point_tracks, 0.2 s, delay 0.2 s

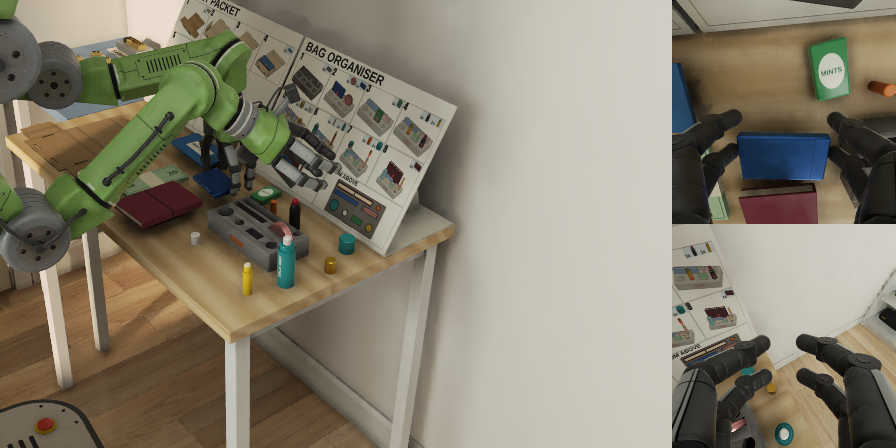R -19 -89 1364, 77 43 47, 21 53 -82, 23, tips 18 -20 146, 18 19 147, -18 20 146, -18 -20 146. L -215 -97 1692, -6 84 53, 58 46 -67, 78, tips 18 47 147, 18 -47 147, -18 -52 146, -18 52 146. Base. Camera 878, 6 -85 -53
0: (262.7, 131.6, 1.308)
1: (320.6, 161.2, 1.382)
2: (325.7, 173.9, 1.347)
3: (0.018, -0.020, 0.146)
4: (0.018, 0.019, 0.147)
5: (-0.018, 0.020, 0.146)
6: (-0.018, -0.020, 0.146)
10: (226.5, 119.9, 1.628)
11: (239.6, 185.1, 1.660)
12: (215.4, 164.2, 1.725)
13: (0.018, 0.047, 0.147)
14: (0.018, -0.047, 0.147)
15: (-0.018, -0.052, 0.146)
16: (-0.018, 0.052, 0.146)
base: (0.000, 0.000, 0.000)

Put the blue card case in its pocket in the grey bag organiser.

0: (262.9, 131.7, 1.308)
1: (320.8, 161.3, 1.382)
2: (326.0, 174.0, 1.347)
3: (0.018, -0.019, 0.147)
10: (226.9, 117.3, 1.625)
11: (239.8, 182.8, 1.656)
12: (215.4, 161.8, 1.722)
15: (-0.018, -0.039, 0.146)
16: (-0.018, 0.040, 0.147)
